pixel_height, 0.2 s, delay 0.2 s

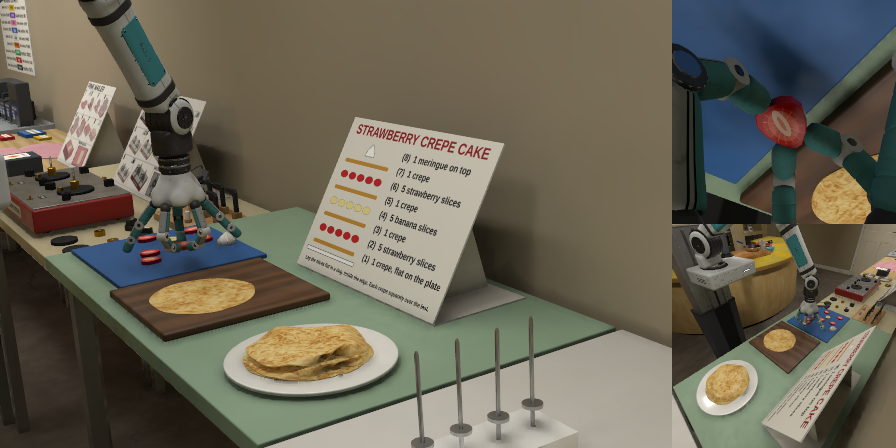R -319 498 1727, 0 100 0, 24 0 -97, 33, tips 0 -28 132, 107 -34 135, 13 18 132, -14 19 132, -102 -34 138. Base. Camera 544, -2 26 97, 100 6 0

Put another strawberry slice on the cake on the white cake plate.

R183246051500500500497t500501500i500500500m499499499r501499499l499500500
